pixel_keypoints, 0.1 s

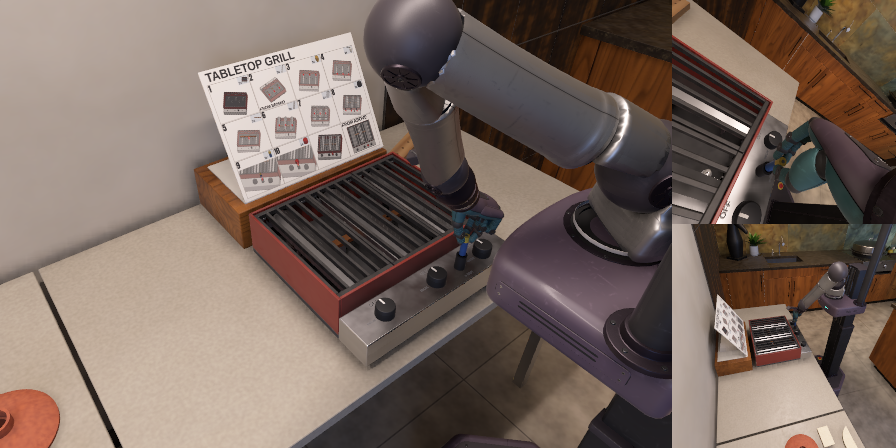R 260 23 1035, -2 76 65, 84 -34 42, 5, tips 15 34 124, 24 53 125, 7 55 125, -10 43 56, -22 42 51. Base. Camera 833, 1 -77 -64

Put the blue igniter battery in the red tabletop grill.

R640446501625520502632516500t500510497i499497499m499492496r500499500l501499501 B500500500
